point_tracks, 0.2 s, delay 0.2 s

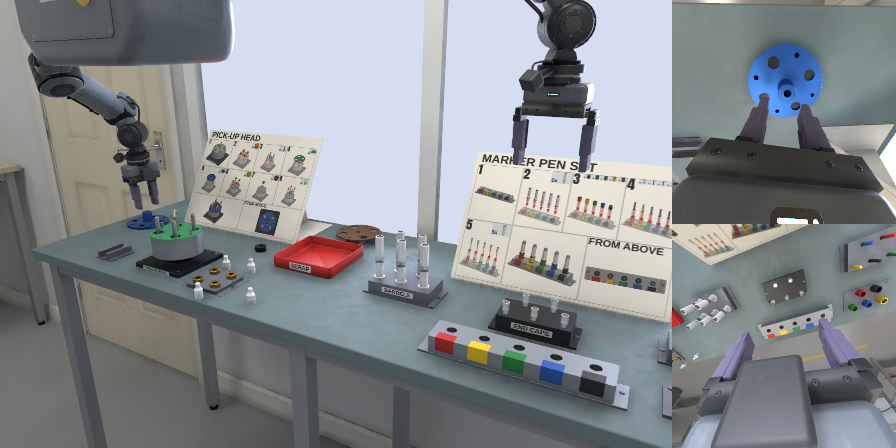R 354 -105 854, 2 95 32, 79 18 -59, 94. L -570 -64 1558, 5 93 37, 67 -31 68, 42. Base. Camera 496, -2 -95 -32
0: (557.9, 84.1, 0.815)
1: (515.2, 155.6, 0.887)
2: (586.5, 163.1, 0.820)
10: (138.0, 163.0, 1.514)
11: (155.1, 198.9, 1.579)
12: (136.2, 204.6, 1.537)
base: (0.000, 0.000, 0.000)

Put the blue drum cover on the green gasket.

0: (557.9, 84.1, 0.815)
1: (515.1, 155.5, 0.887)
2: (586.4, 163.1, 0.820)
10: (139.7, 165.3, 1.535)
11: (154.8, 201.8, 1.595)
12: (135.8, 206.3, 1.552)
